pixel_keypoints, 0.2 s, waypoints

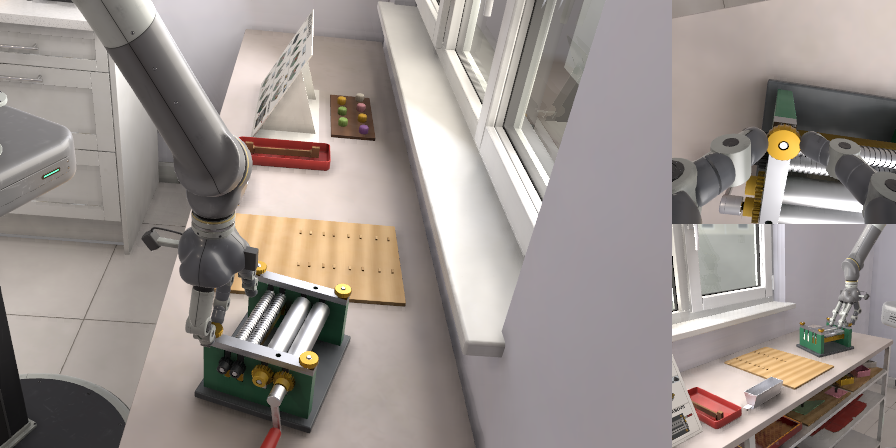R -189 151 1039, -11 83 54, 19 -52 83, 24, tips 0 -25 175, 30 106 171, 0 22 178, -30 101 174. Base. Camera 858, 10 -83 -54

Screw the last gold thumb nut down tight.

R378552501371653508384639492t500508497i500496502m500485495r500498501
